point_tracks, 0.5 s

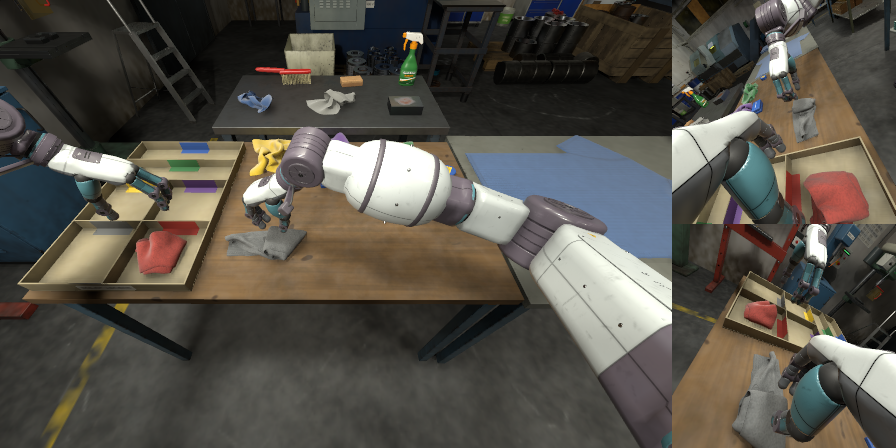R -163 0 652, 2 62 79, -93 -27 23, 35, tips 21 31 153, 30 86 155, 6 86 154. L -478 -39 611, 0 64 77, -94 26 -22, 92, tips 21 -2 153, 30 -114 155, 6 -114 154. Base. Head 0 50. Camera 1408, 0 -64 -77
0: (260.0, 189.5, 0.557)
1: (281.1, 226.0, 0.645)
2: (262.4, 220.2, 0.658)
3: (0.021, 0.031, 0.153)
4: (0.030, 0.086, 0.155)
5: (0.006, 0.086, 0.154)
10: (101.8, 166.5, 0.519)
11: (110.8, 212.9, 0.599)
12: (162.2, 201.3, 0.623)
13: (0.021, -0.002, 0.153)
14: (0.030, -0.114, 0.155)
15: (0.006, -0.114, 0.154)
base: (0.000, 0.000, 0.000)
head: (0.001, 0.879)

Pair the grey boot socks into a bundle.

0: (279.3, 190.7, 0.556)
1: (291.4, 227.2, 0.647)
2: (272.6, 218.6, 0.656)
10: (101.9, 166.4, 0.519)
11: (110.7, 212.8, 0.598)
12: (162.3, 201.2, 0.623)
13: (0.021, -0.001, 0.153)
head: (-0.001, 0.878)
